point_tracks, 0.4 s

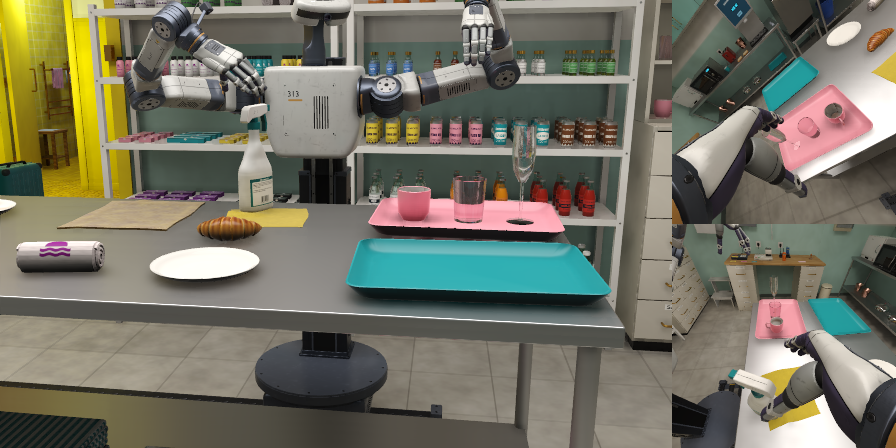R -226 -332 1665, 31 70 64, 84 11 -53, 96, tips 15 -12 123, 21 106 124, 4 106 125, -13 107 122, -28 104 102. L 333 -410 1715, 1 97 24, 17 -24 96, 96, tips 15 12 123, 21 -106 124, 4 -106 125, -13 -107 122, -28 -104 102. Base. Camera 1288, -1 -97 -24
0: (221.3, 43.6, 1.588)
1: (224.1, 86.3, 1.696)
2: (260.6, 86.6, 1.634)
3: (0.015, -0.012, 0.123)
4: (0.021, 0.106, 0.124)
5: (0.004, 0.106, 0.125)
6: (-0.013, 0.107, 0.122)
7: (-0.028, 0.104, 0.102)
10: (469.9, 9.1, 1.686)
11: (467.5, 59.1, 1.771)
12: (468.4, 59.4, 1.659)
13: (0.015, 0.012, 0.123)
14: (0.021, -0.106, 0.124)
15: (0.004, -0.106, 0.125)
16: (-0.013, -0.107, 0.122)
17: (-0.028, -0.104, 0.102)
base: (0.000, 0.000, 0.000)

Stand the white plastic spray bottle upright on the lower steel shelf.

0: (219.5, 43.0, 1.592)
1: (222.0, 84.7, 1.701)
2: (259.0, 85.5, 1.642)
10: (469.8, 9.1, 1.686)
11: (467.5, 59.0, 1.771)
12: (468.4, 59.4, 1.660)
